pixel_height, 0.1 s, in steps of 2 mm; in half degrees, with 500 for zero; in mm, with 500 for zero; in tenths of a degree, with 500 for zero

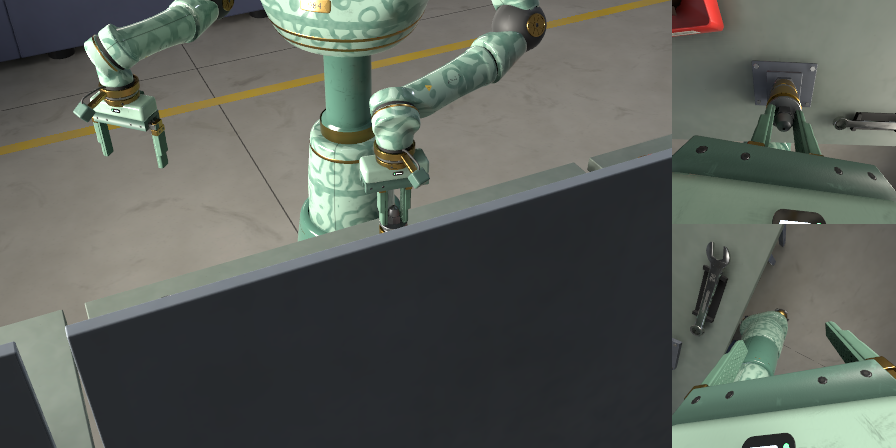R -404 837 1290, 0 100 0, -92 0 38, 110. L 71 900 1165, 0 100 0, -98 0 -21, 26. Base. Camera 1927, -2 62 79, 100 4 0

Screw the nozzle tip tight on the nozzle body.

R134153545500500500500 L393214513500556500485 B500500500
